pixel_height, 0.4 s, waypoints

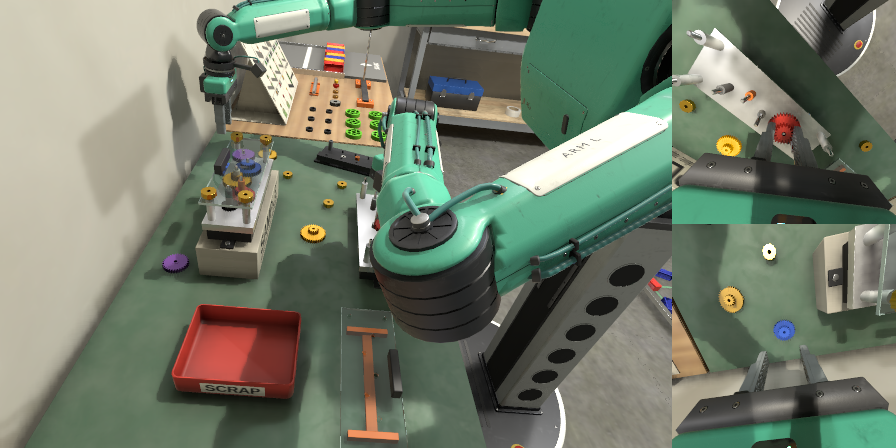R -229 418 886, -1 100 0, -2 0 -100, 46. L 154 460 614, 0 100 0, 52 0 -85, 25. Base. Camera 552, 6 62 78, 99 -10 0

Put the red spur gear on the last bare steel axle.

R223123135500500500500 L387219091500500500475 B500500500
